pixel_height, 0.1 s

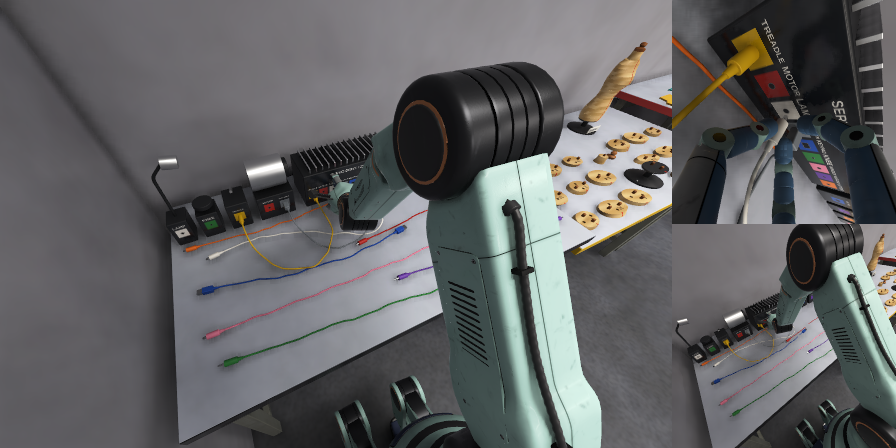R 8 534 607, -16 50 85, 67 -58 46, 17, tips 0 -15 147, 20 11 147, -11 6 147. Base. Camera 593, 0 75 67, 100 0 0

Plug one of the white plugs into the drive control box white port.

R337192057500500500485t500504499i500500500m503495498
